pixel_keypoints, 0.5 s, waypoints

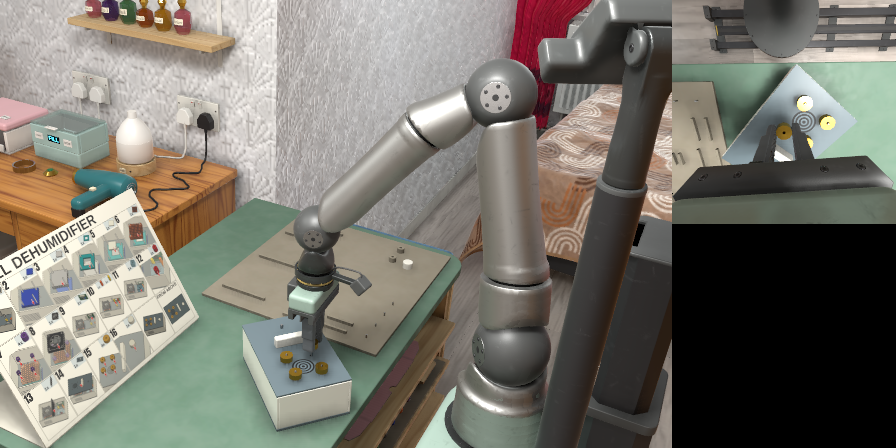R -41 204 1311, -5 88 47, -39 42 -82, 22. Base. Camera 921, 5 -88 -47

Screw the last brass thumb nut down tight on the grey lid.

R478597506480674502472689509 B500500500
